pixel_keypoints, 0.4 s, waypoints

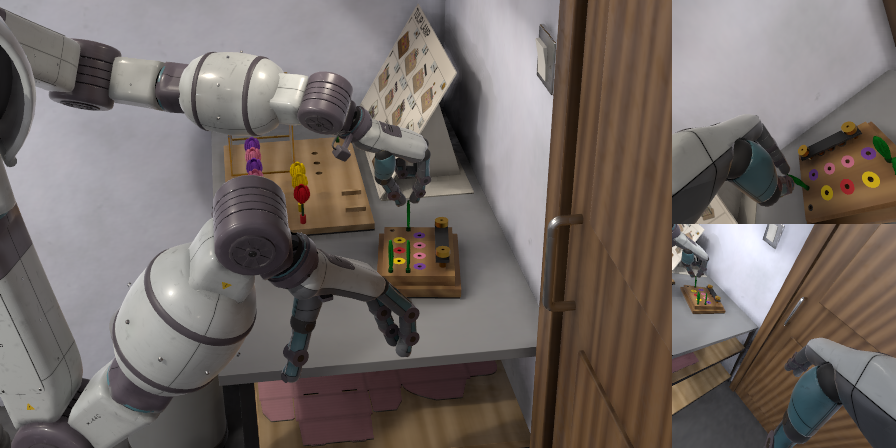R 11 158 1371, 3 87 49, 90 -23 36, 119, tips 21 -13 152, 30 130 154, 6 130 155. L 130 -53 2029, 14 75 64, -97 24 -7, 0, tips 22 -44 153, 25 -70 155, 9 -55 79. Base. Camera 1068, -3 -87 -49

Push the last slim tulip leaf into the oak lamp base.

R505566500 L555330511552413509570405511t499512500i498487500m500501511 B500500500
